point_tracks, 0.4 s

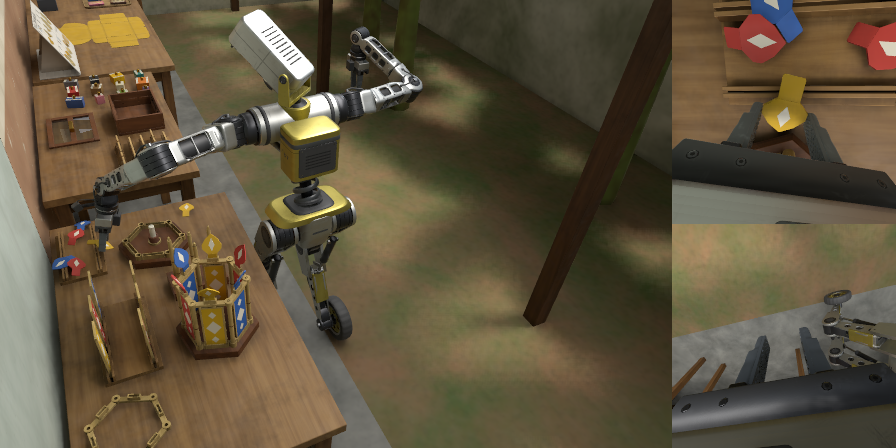R 83 -573 2190, -5 77 63, 42 59 -69, 39. L -759 60 1721, -26 85 45, -22 -51 83, 53. Base. Camera 1233, 5 -77 -63
0: (357.2, 57.2, 2.115)
1: (351.7, 82.3, 2.211)
2: (358.1, 88.1, 2.170)
10: (105.0, 209.7, 1.666)
11: (104.4, 235.6, 1.751)
12: (101.1, 247.6, 1.690)
base: (0.000, 0.000, 0.000)

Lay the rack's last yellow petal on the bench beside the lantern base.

0: (357.1, 57.1, 2.115)
1: (351.7, 82.3, 2.211)
2: (358.0, 88.1, 2.170)
10: (103.5, 204.2, 1.653)
11: (102.8, 230.9, 1.735)
12: (99.7, 242.0, 1.679)
